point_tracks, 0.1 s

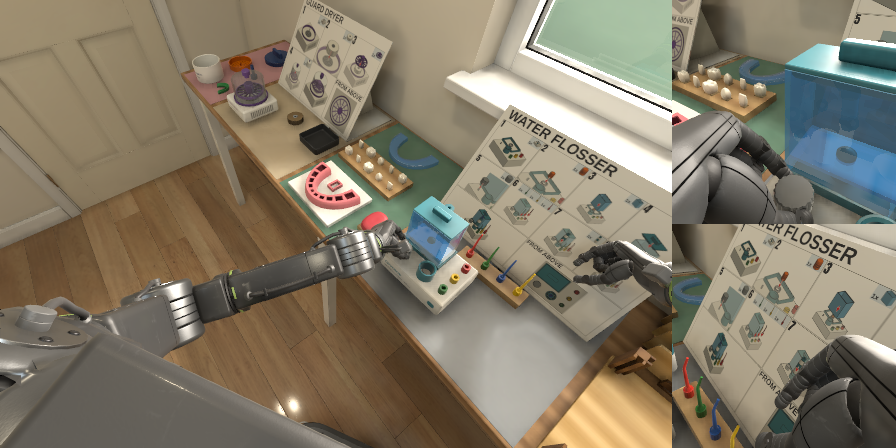R 424 80 575, -46 37 81, 40 -73 55, 12, tips 12 22 105, 12 57 106, 5 37 62, -9 34 55, -18 32 50. L 147 51 712, 64 47 61, 0 80 -61, 13, tips 13 -21 104, 14 -56 105, 5 -38 52, -8 -36 47, -18 -35 43. Base. Camera 683, 0 -60 -80
0: (667.6, 247.9, 0.478)
1: (579.8, 276.5, 0.566)
2: (579.6, 261.6, 0.584)
3: (0.012, 0.022, 0.105)
4: (0.012, 0.057, 0.106)
5: (0.005, 0.037, 0.062)
6: (-0.009, 0.034, 0.055)
7: (-0.018, 0.032, 0.050)
10: (371.3, 220.4, 0.639)
11: (404.2, 253.4, 0.702)
12: (402.3, 240.4, 0.722)
13: (0.013, -0.021, 0.104)
14: (0.014, -0.056, 0.105)
15: (0.005, -0.038, 0.052)
16: (-0.008, -0.036, 0.047)
17: (-0.018, -0.035, 0.043)
base: (0.000, 0.000, 0.000)

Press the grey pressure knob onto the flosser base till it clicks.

0: (667.6, 247.8, 0.478)
1: (579.8, 276.4, 0.566)
2: (579.6, 261.7, 0.584)
4: (0.012, 0.056, 0.105)
6: (-0.009, 0.034, 0.056)
7: (-0.018, 0.033, 0.050)
10: (371.5, 222.7, 0.644)
11: (403.8, 252.6, 0.711)
12: (402.7, 244.7, 0.724)
13: (0.014, -0.038, 0.099)
14: (0.016, -0.039, 0.100)
15: (0.005, -0.038, 0.053)
16: (-0.008, -0.035, 0.048)
